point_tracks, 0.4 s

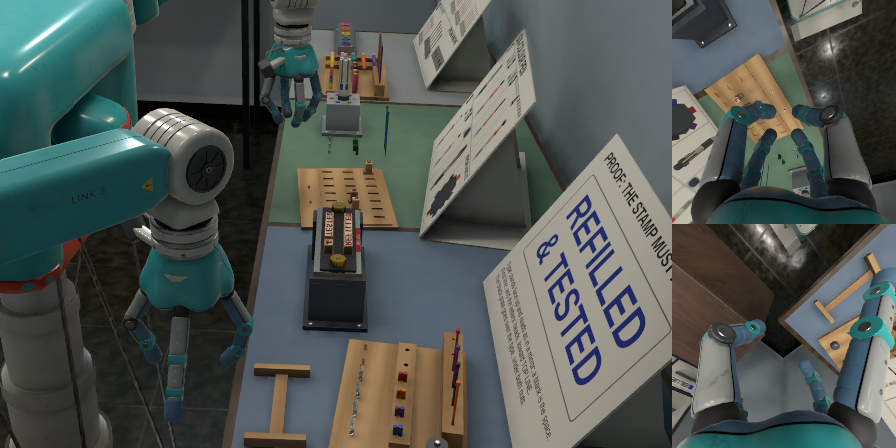R -143 127 781, -5 87 49, 100 4 2, 57, tips 0 -35 123, 96 0 109, 0 35 123, -95 0 110. L -75 -183 1340, -4 87 49, -94 13 -32, 29, tips 0 21 123, 21 0 123, 0 -21 123, -21 0 123. Base. Camera 678, 5 -87 -49
0: (184.5, 248.4, 0.722)
1: (150.8, 350.9, 0.780)
2: (229.1, 354.0, 0.782)
3: (0.000, -0.035, 0.123)
4: (0.096, 0.000, 0.109)
5: (0.000, 0.035, 0.123)
6: (-0.095, 0.000, 0.110)
10: (291.7, 44.6, 1.281)
11: (276.9, 115.8, 1.332)
12: (304.5, 113.2, 1.347)
13: (0.000, 0.021, 0.123)
14: (0.021, 0.000, 0.123)
15: (0.000, -0.021, 0.123)
16: (-0.021, 0.000, 0.123)
base: (0.000, 0.000, 0.000)

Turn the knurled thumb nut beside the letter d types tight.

0: (184.7, 248.2, 0.722)
1: (151.1, 350.8, 0.780)
2: (229.5, 353.9, 0.782)
6: (-0.097, 0.000, 0.107)
10: (287.4, 39.4, 1.297)
11: (272.6, 109.8, 1.348)
12: (299.9, 107.4, 1.363)
